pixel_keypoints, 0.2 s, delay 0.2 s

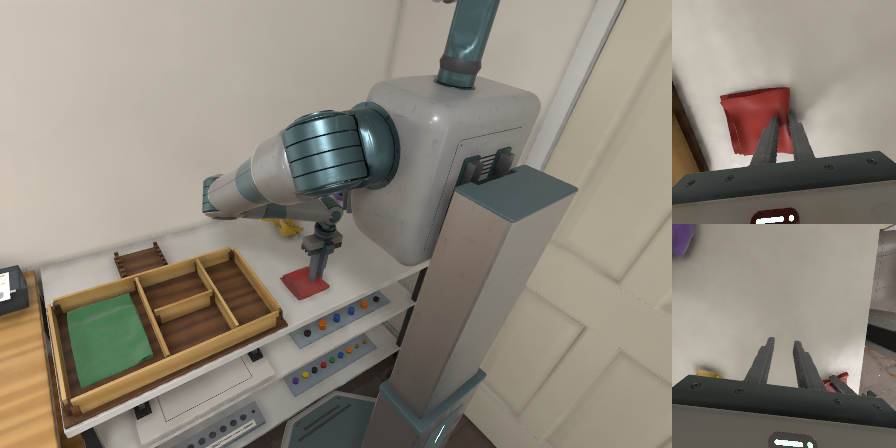R 46 -61 1438, -9 94 33, 32 34 -88, 34. L -69 176 1251, -18 84 51, 78 -19 59, 19. Base. Camera 855, 12 -82 -56

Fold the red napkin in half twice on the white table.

R514431500 L484534500482574497474578502 B500500500
